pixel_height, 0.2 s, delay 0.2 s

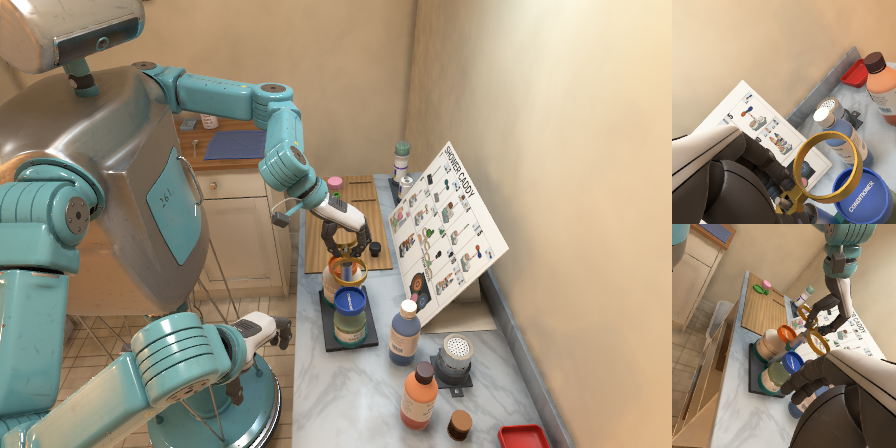R -130 535 305, 0 100 0, 46 0 89, 85, tips 15 -3 124, 22 97 125, 4 97 125. L 5 558 567, 1 100 1, -100 1 4, 18, tips 15 -30 124, 21 -62 125, 4 -63 125. Base. Camera 787, -2 65 76, 100 3 0

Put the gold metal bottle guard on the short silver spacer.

R257366252500500500501t500500500i500500500m500500500 L345257212500500500485t501490497i500506498m500503499 B500500500
